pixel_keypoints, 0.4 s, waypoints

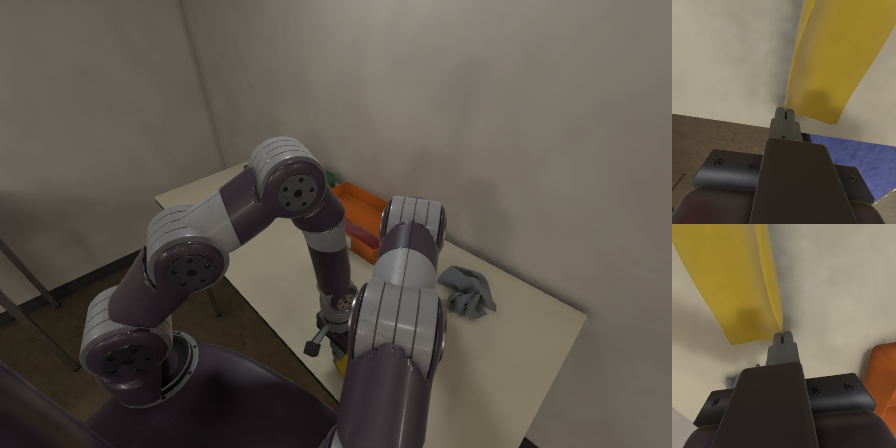R 181 197 873, 3 78 62, -69 -44 58, 2. L 8 301 751, 3 79 62, 69 43 -58, 2. Base. Camera 760, -3 -78 -62

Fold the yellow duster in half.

R555560554554605553549601547 L488638562492684560488678553
